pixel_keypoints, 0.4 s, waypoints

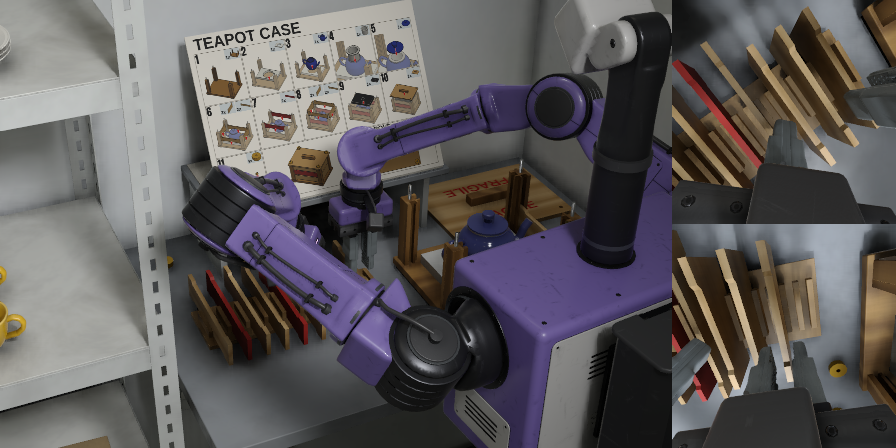R 39 62 1835, -1 84 54, 91 -21 35, 20. L -49 87 1822, 24 58 78, 92 11 -37, 0. Base. Camera 1133, 1 -84 -54

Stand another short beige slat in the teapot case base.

R522487510510580510532572510 L452529504 B500500500
